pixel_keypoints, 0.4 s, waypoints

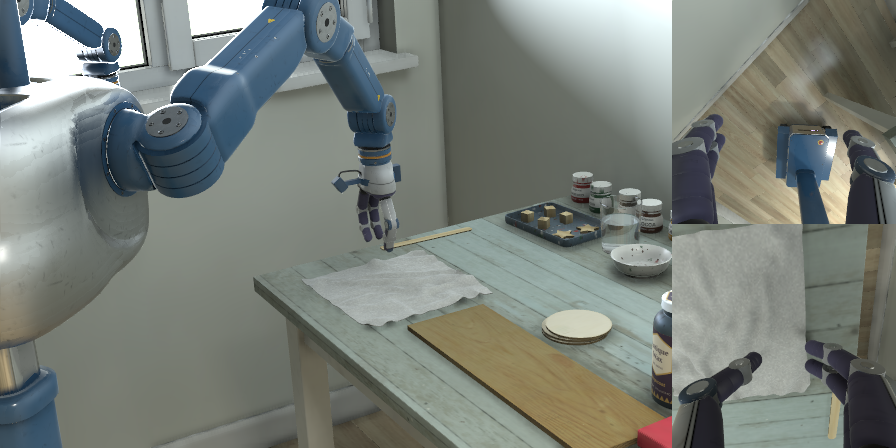R 82 24 1951, 8 93 35, -38 -30 88, 47, tips 0 -33 145, 12 31 147, -12 31 147. L -439 -123 2117, 7 94 34, 95 4 -32, 126, tips 0 75 145, 12 -74 147, -12 -74 147. Camera 759, -8 -94 -34

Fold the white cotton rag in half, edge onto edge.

R526464511538562513523547509t500503500i500498500m500498500 L272319500313408500249405500
